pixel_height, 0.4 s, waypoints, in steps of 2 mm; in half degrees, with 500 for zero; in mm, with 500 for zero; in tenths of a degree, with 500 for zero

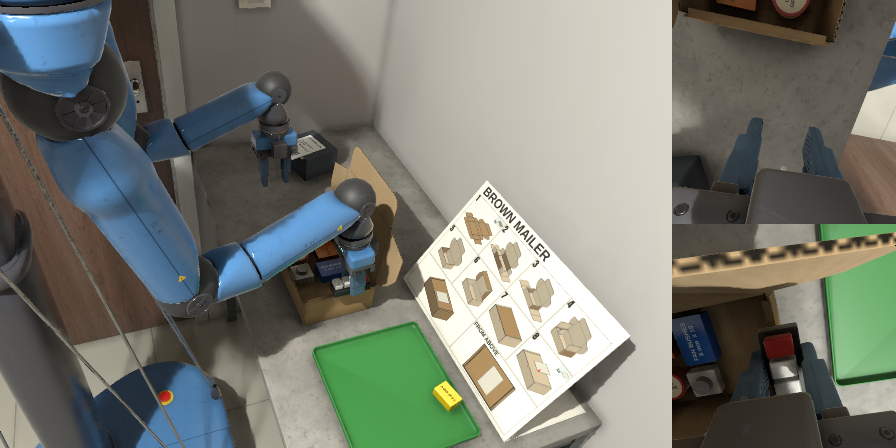R 108 813 740, 10 99 3, 37 0 -93, 33. L -76 775 1021, 3 100 -6, -93 0 -38, 40. Base. Camera 1726, 6 66 75, 100 -9 0

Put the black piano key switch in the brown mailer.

R344270436501500500467 L274177475 B500500500
